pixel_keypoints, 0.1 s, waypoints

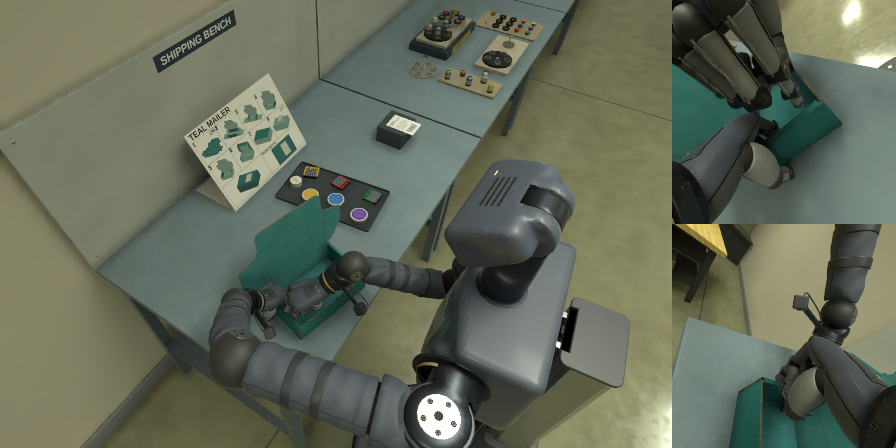R -103 243 1157, -32 59 74, -87 14 -48, 0, tips 21 44 80, 18 48 125, 7 43 74, -10 40 67, -22 38 59. L -163 250 1245, -7 56 83, -73 54 -43, 30, tips 15 -25 124, 21 -70 125, 4 -70 125, -13 -69 122, -28 -72 109. Base. Camera 1152, -1 -63 -77

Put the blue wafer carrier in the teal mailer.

R472605499t501501500i500500500m500500500r500500500l500500500 L441604499436639500449623500t500500500i500500500m500500500r500501500l500500500 B500500500
